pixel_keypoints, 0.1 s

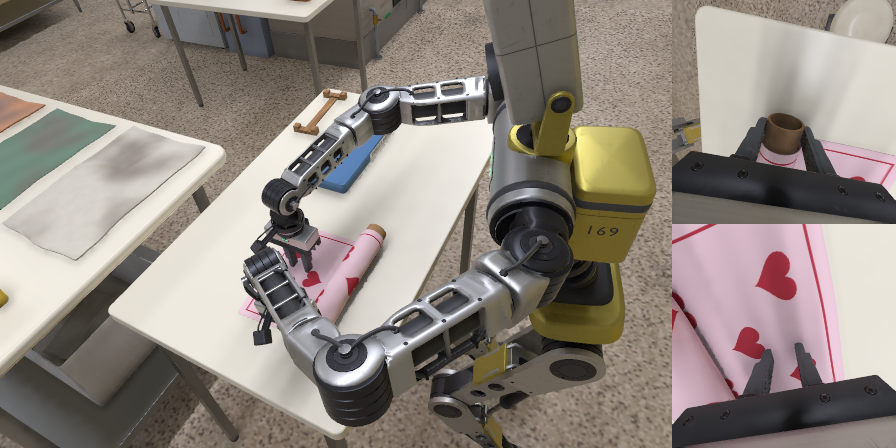R -81 90 1101, 13 69 72, -85 -29 43, 30. L -64 225 940, 26 72 65, -83 -18 53, 47. Base. Camera 1668, -13 -69 -71

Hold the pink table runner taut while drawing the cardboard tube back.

R454504501 L441612510455666500478676500 B500500500
